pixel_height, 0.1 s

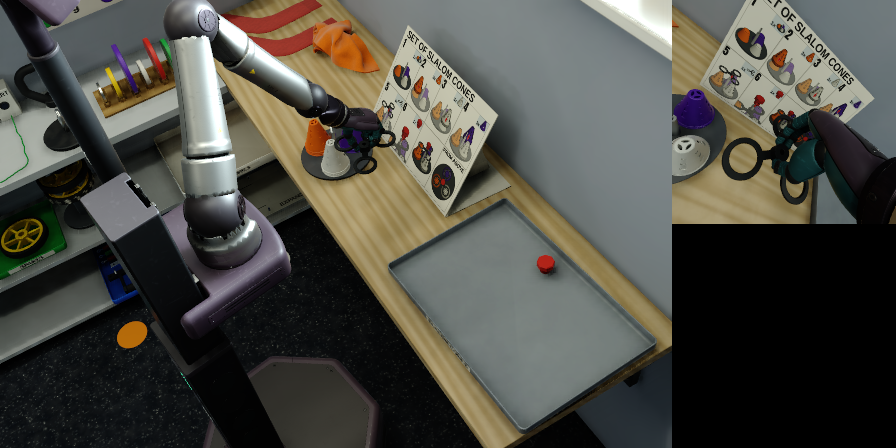R -128 1259 1312, 0 100 0, 89 0 46, 21, tips 15 27 124, 24 62 125, 6 63 125, -10 43 56, -22 42 51. Base. Camera 1434, -12 76 64, 99 16 0

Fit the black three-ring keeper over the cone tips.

R355134174500500499485t501513497i499495499m500493497r500500500l500500500
